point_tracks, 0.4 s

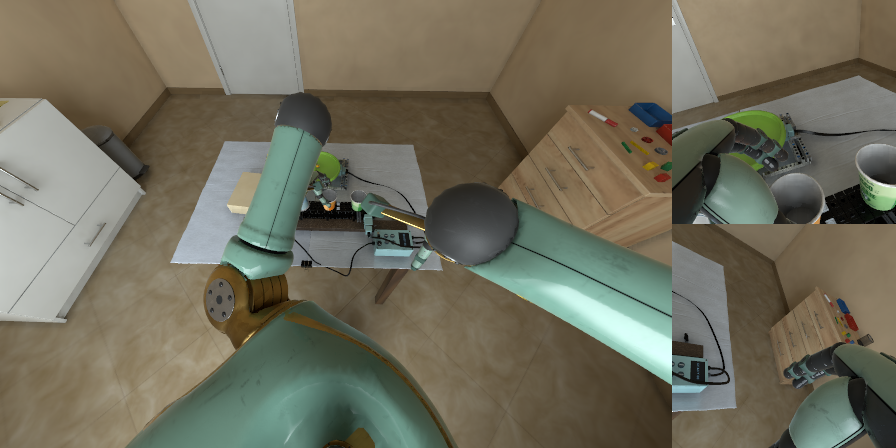R 153 30 345, 0 54 84, 73 -58 37, 81, tips 13 -10 103, 18 89 104, 3 89 105. L -23 -89 651, 56 43 71, 4 84 -54, 68, tips 13 1 104, 17 -80 105, 4 -80 105. Camera 1381, 0 -53 -85
0: (476.0, 191.5, 0.244)
1: (415.2, 263.6, 0.326)
2: (452.1, 223.5, 0.363)
3: (0.013, -0.010, 0.103)
4: (0.018, 0.089, 0.104)
5: (0.003, 0.089, 0.105)
10: (299.0, 167.4, 0.565)
11: (327.2, 204.3, 0.627)
12: (326.6, 181.1, 0.674)
13: (0.013, 0.001, 0.104)
14: (0.017, -0.080, 0.105)
15: (0.004, -0.080, 0.105)

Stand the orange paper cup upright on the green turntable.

0: (476.4, 191.8, 0.243)
1: (415.3, 264.0, 0.326)
2: (452.3, 223.8, 0.363)
10: (300.4, 172.3, 0.584)
11: (327.7, 204.6, 0.652)
12: (327.1, 187.2, 0.688)
13: (0.013, -0.012, 0.104)
14: (0.017, -0.067, 0.105)
15: (0.004, -0.068, 0.105)
